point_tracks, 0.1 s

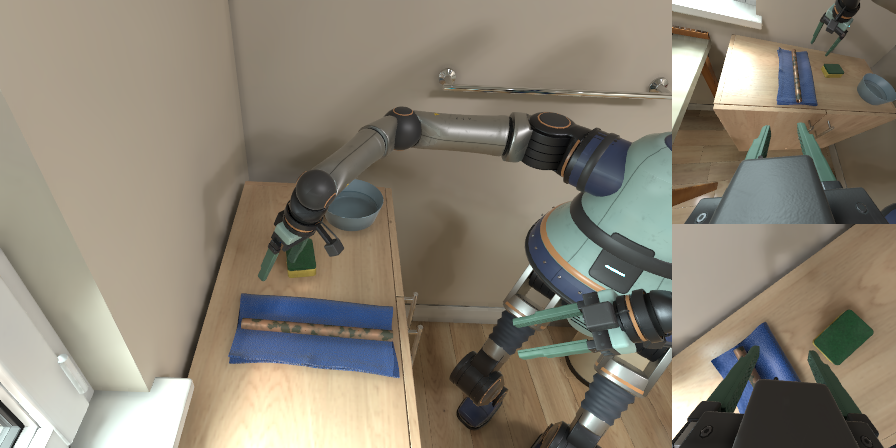R -117 84 907, -37 62 69, 63 -38 67, 71. L 292 175 689, -73 33 60, 4 -85 52, 38. Camera 768, 3 -75 -66
0: (295.4, 228.1, 0.824)
1: (260.7, 274.6, 0.876)
2: (293.1, 254.9, 0.938)
10: (609.4, 321.2, 0.617)
11: (520.7, 318.5, 0.704)
12: (527.5, 355.7, 0.673)

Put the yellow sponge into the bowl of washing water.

0: (296.0, 219.7, 0.836)
1: (263.2, 265.6, 0.893)
2: (300.0, 249.4, 0.949)
10: (609.4, 321.1, 0.617)
11: (520.8, 318.4, 0.704)
12: (527.5, 355.7, 0.673)
